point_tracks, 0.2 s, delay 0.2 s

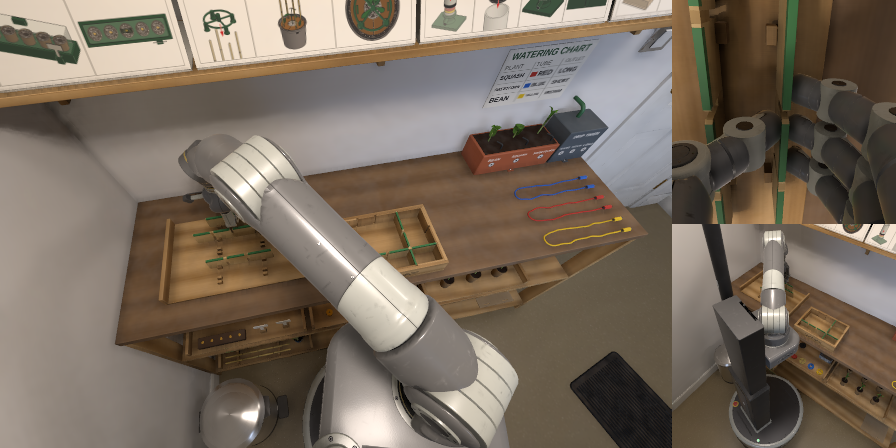R -333 -32 991, -3 43 90, -20 -89 42, 0, tips 0 -13 176, 30 10 178, 0 10 178, -30 10 178. Base. Head 5 58. Camera 885, 0 -53 -85
0: (221.5, 194.3, 0.883)
1: (233.1, 216.0, 0.987)
2: (232.7, 210.7, 0.995)
3: (0.000, -0.013, 0.176)
4: (0.030, 0.010, 0.178)
5: (0.000, 0.010, 0.178)
6: (-0.030, 0.010, 0.178)
base: (0.000, 0.000, 0.000)
head: (0.088, 1.012)

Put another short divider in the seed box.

0: (219.5, 190.9, 0.869)
1: (231.6, 213.3, 0.973)
2: (231.2, 207.9, 0.981)
3: (0.000, 0.007, 0.166)
4: (0.030, 0.001, 0.173)
5: (0.000, 0.000, 0.174)
6: (-0.030, 0.000, 0.174)
head: (0.090, 1.012)
